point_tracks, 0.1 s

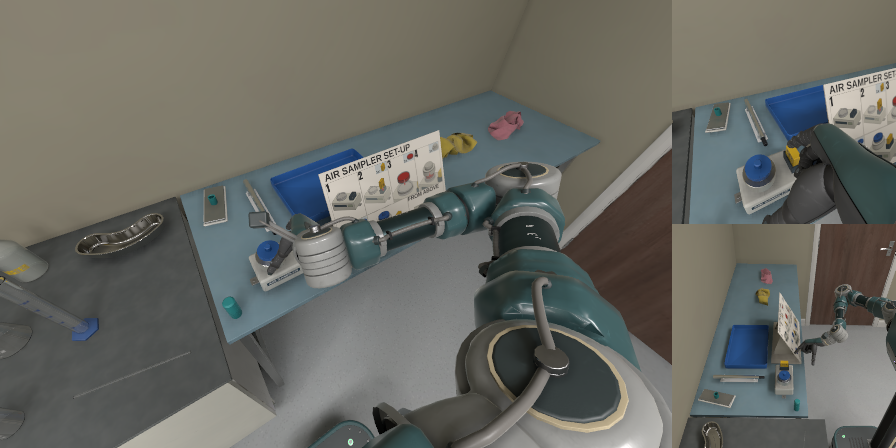R -118 48 588, -56 45 70, 20 -74 64, 72, tips 15 -12 123, 15 105 124, 7 43 74, -10 40 66, -21 39 59. Base. Camera 1536, 0 -65 -76
0: (307.5, 220.0, 0.505)
1: (273.0, 263.0, 0.559)
2: (287.0, 229.1, 0.618)
3: (0.015, -0.012, 0.123)
4: (0.015, 0.105, 0.124)
5: (0.007, 0.043, 0.074)
6: (-0.010, 0.040, 0.066)
7: (-0.021, 0.039, 0.059)
base: (0.000, 0.000, 0.000)

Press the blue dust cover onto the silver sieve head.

done
